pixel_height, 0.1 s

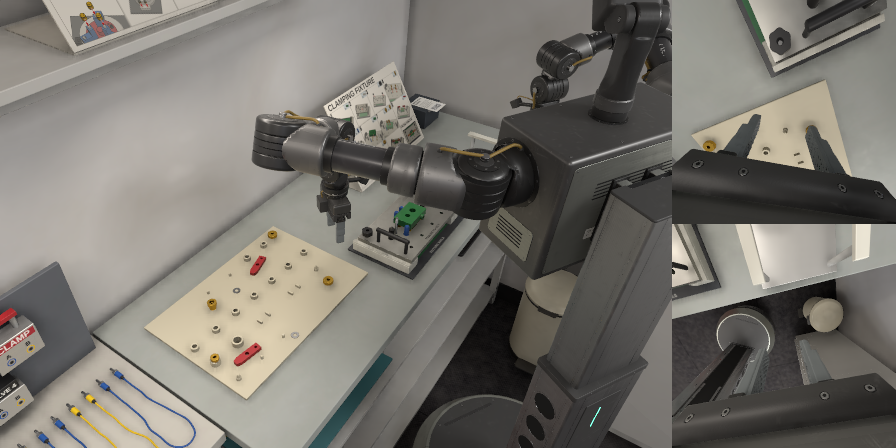R 563 842 1347, 0 100 0, 57 0 82, 44. L -2 922 1108, 1 100 0, 31 0 -95, 63. Base. Camera 1043, 0 63 78, 100 0 0

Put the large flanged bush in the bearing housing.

R531154200 L315237116500475501496 B500500500
